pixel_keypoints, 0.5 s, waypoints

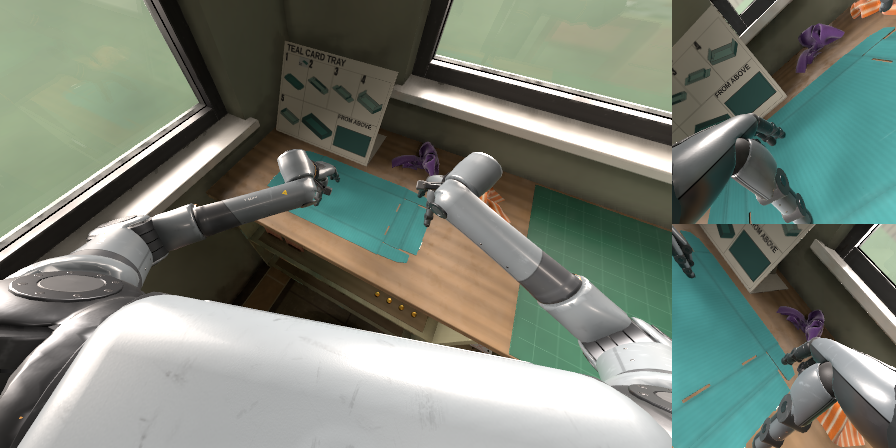R 263 -50 651, -2 64 77, 16 -75 64, 69, tips 20 -13 122, 29 101 125, 6 44 75, -13 40 67. L -34 -115 751, -1 49 87, -49 76 -43, 96, tips 17 13 122, 29 -106 123, 6 -107 125, -18 -107 121. Base. Head 10 60. Camera 1423, 0 -50 -87

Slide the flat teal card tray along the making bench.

R605423500590492496587456504t497500500i500504499m500500500r500500501 L488407504481463506497430500t500499501i500500500m500500500r500500500 B498500500 E499500
